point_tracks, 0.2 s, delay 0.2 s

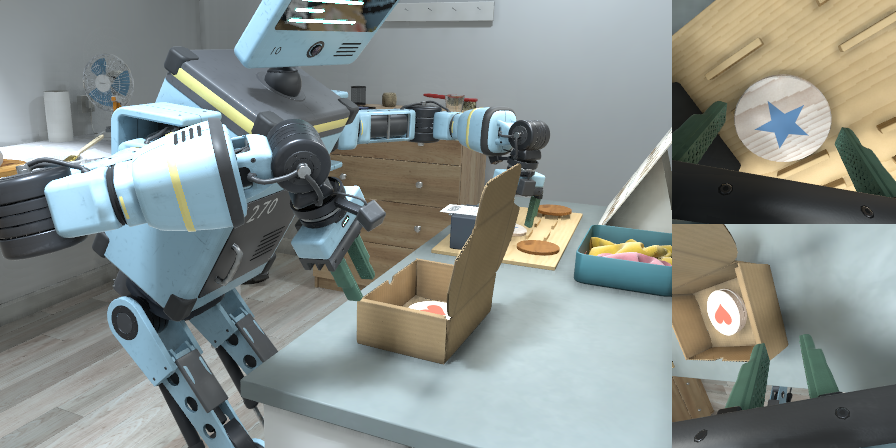R 31 77 895, 37 76 54, -44 66 -62, 30. L 408 -6 1574, -14 94 32, 93 1 35, 104. Base. Camera 447, 1 -96 -27
0: (324.3, 212.0, 0.830)
1: (365.7, 267.3, 0.911)
2: (350.1, 293.8, 0.880)
10: (519.4, 171.7, 1.536)
11: (529.7, 221.0, 1.596)
12: (485.6, 220.2, 1.553)
base: (0.000, 0.000, 0.000)

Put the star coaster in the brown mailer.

0: (324.4, 212.1, 0.830)
1: (365.7, 267.4, 0.911)
2: (350.2, 293.9, 0.880)
10: (518.7, 175.1, 1.539)
11: (529.0, 224.2, 1.599)
12: (484.9, 223.4, 1.555)
